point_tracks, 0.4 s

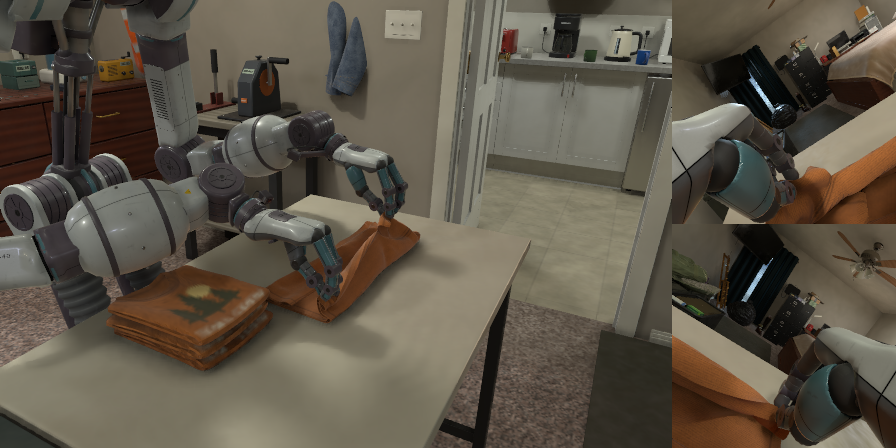R -18 111 924, 39 91 11, 75 -25 -61, 0, tips 20 53 151, 28 68 154, 6 65 153. L 109 -32 1151, 39 91 12, -77 25 59, 0, tips 24 -52 151, 34 -69 155, 6 -67 153. Base. Camera 515, 1 -92 -39
0: (296.9, 223.8, 0.911)
1: (320.6, 288.1, 0.930)
2: (329.2, 286.1, 0.918)
3: (0.020, 0.053, 0.151)
4: (0.028, 0.068, 0.154)
5: (0.006, 0.065, 0.153)
10: (364.2, 156.6, 1.137)
11: (381.8, 209.5, 1.157)
12: (389.4, 207.0, 1.145)
13: (0.024, -0.052, 0.151)
14: (0.034, -0.069, 0.155)
15: (0.006, -0.067, 0.153)
base: (0.000, 0.000, 0.000)

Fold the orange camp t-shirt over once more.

0: (287.3, 230.0, 0.927)
1: (315.4, 292.2, 0.940)
2: (323.4, 289.2, 0.927)
3: (0.025, 0.080, 0.139)
4: (0.029, 0.048, 0.145)
5: (0.006, 0.060, 0.149)
10: (348.4, 170.6, 1.162)
11: (371.1, 220.2, 1.179)
12: (378.4, 216.9, 1.168)
13: (0.026, -0.079, 0.138)
14: (0.029, -0.048, 0.145)
15: (0.007, -0.058, 0.149)
